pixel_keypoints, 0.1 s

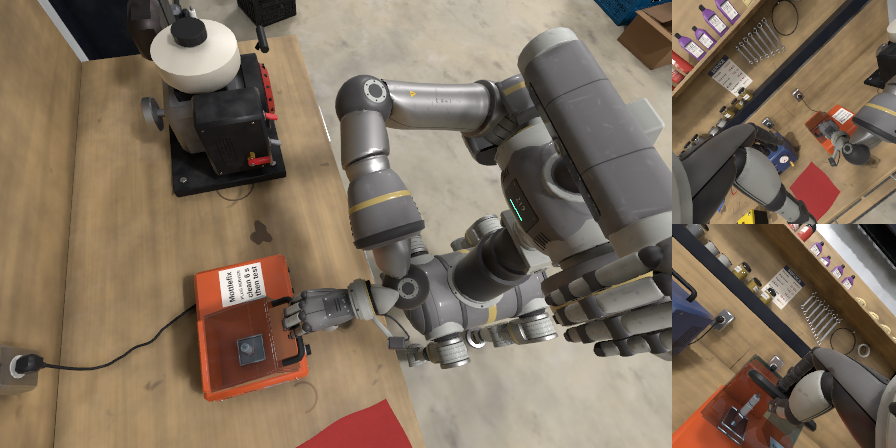R -70 180 586, -65 47 60, -72 -11 -69, 2, tips 14 27 105, 18 41 105, 4 43 104, -10 43 102, -23 42 92. L 223 52 279, -5 44 90, 97 -21 15, 81, tips 13 10 103, 18 -89 104, 3 -89 105, -11 -90 102, -24 -88 86. Camera 837, 5 -44 -90

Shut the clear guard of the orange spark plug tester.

R507629560465662546458663552t501519493i499492496m499499499r500499499l500499499 L906495501
